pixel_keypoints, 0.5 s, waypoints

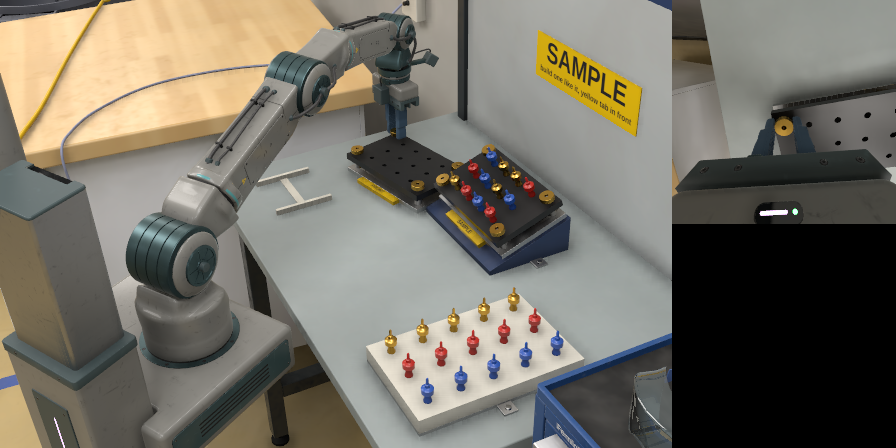R 131 -203 1958, 7 83 55, 50 45 -74, 24. Base. Camera 1782, -7 -83 -55

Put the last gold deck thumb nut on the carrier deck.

R557283501562357495556362506 B500500500
